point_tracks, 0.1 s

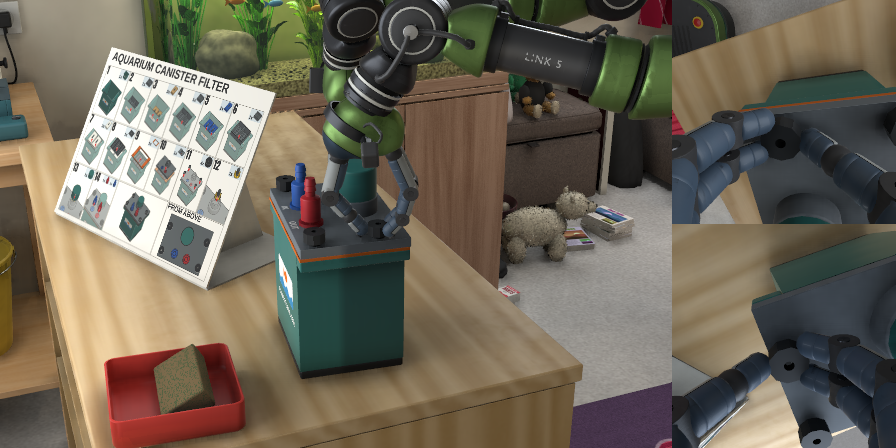R 8 -72 1317, -3 96 29, 2 29 -96, 16, tips 0 -16 144, 12 17 146, -12 17 146. L 46 -2 1158, 14 89 44, -99 11 8, 16, tips 0 18 145, 12 -14 146, -12 -16 146. Base. Camera 672, -2 -92 -40
0: (344.3, 77.5, 1.282)
1: (340.9, 165.3, 1.334)
2: (341.7, 171.7, 1.300)
3: (0.000, -0.016, 0.144)
4: (0.012, 0.017, 0.146)
5: (-0.012, 0.017, 0.146)
10: (361.9, 124.3, 1.106)
11: (359.7, 222.6, 1.159)
12: (390.5, 219.1, 1.156)
13: (0.000, 0.018, 0.145)
14: (0.012, -0.014, 0.146)
15: (-0.012, -0.016, 0.146)
base: (0.000, 0.000, 0.000)

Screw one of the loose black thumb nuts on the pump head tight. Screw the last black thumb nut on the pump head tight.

0: (342.1, 77.1, 1.283)
1: (338.3, 165.0, 1.335)
2: (344.9, 171.7, 1.297)
3: (0.000, -0.019, 0.144)
4: (0.012, 0.020, 0.146)
5: (-0.012, 0.020, 0.146)
10: (364.3, 125.8, 1.103)
11: (359.4, 224.7, 1.156)
12: (393.8, 217.6, 1.160)
13: (0.000, 0.021, 0.145)
14: (0.012, -0.018, 0.146)
15: (-0.012, -0.020, 0.146)
